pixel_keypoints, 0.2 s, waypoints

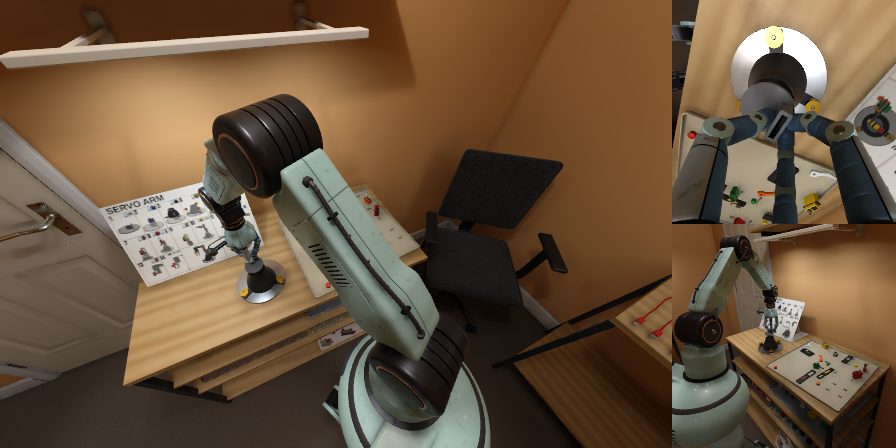R -280 107 737, 4 71 70, -39 -63 66, 9, tips 0 -18 147, 8 6 145, -7 6 145. Base. Head -48 48. Camera 1553, 0 -67 -74

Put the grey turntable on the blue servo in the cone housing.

R403511506415552510415545501t500510495i494494496m507494495 B500500500
